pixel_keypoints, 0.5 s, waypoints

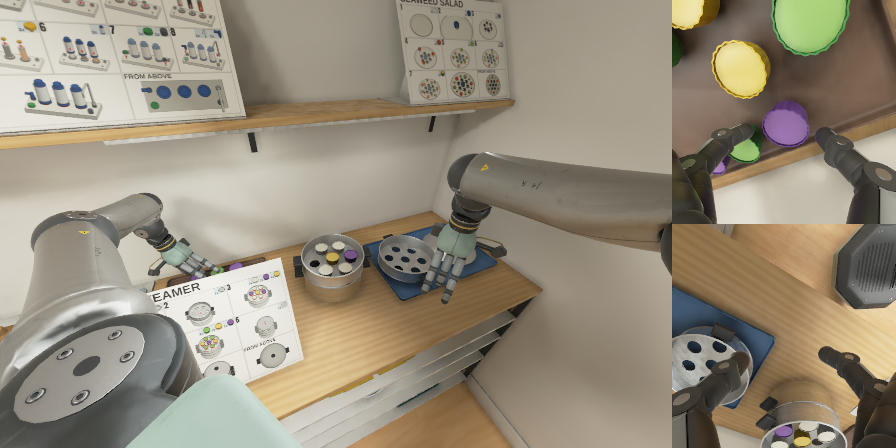R 286 124 592, 0 81 59, -56 48 -67, 65, tips 0 -42 145, 23 102 129, 0 40 147, -23 102 129. L -520 183 825, 21 75 63, -93 -5 37, 58, tips 0 39 145, 23 -102 129, 0 -37 146, -23 -102 129. Base. Head 36 35. Camera 684, 0 -81 -58

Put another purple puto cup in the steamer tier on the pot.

R621515499610553503602586494t500500500i500500501m500500500r500500501 L340546513353574514369579510t500500500i500500500m500500500r500499500 B500500500 E499500
